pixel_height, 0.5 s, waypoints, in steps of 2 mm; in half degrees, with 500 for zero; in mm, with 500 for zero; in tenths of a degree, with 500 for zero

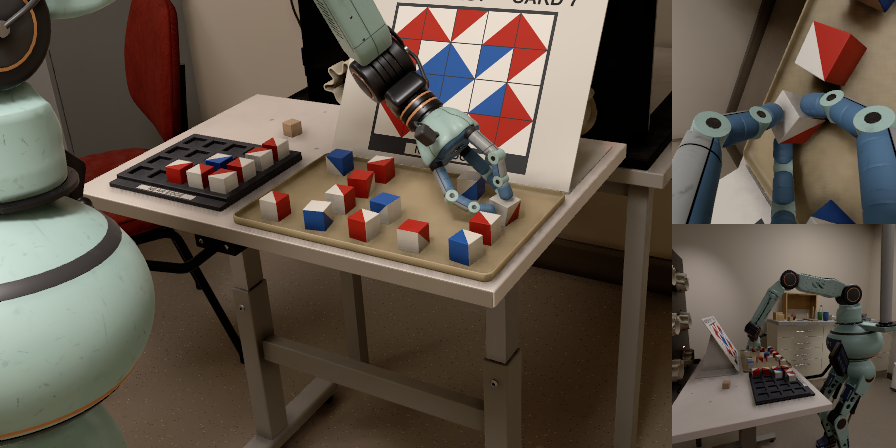R 175 551 1133, 58 61 -54, -45 79 42, 24, tips 0 -10 145, 21 11 146, -23 13 146. Base. Camera 1312, -4 45 89, 100 9 0

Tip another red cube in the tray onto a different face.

R499185387505514517484t500502499i494498498m505498499 B500500500
